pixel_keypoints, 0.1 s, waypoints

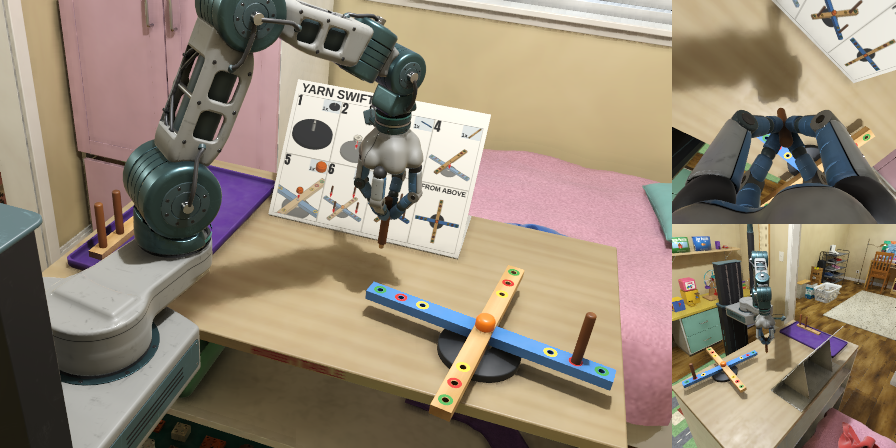R 91 -29 1229, -2 83 56, 90 25 -34, 11, tips 0 -15 157, 16 0 157, 0 14 158, -14 0 157. Base. Camera 773, 7 -85 -51

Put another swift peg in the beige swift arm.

R610397487599485486609490486t501511494i482499490m503483490r514499491 B500500500
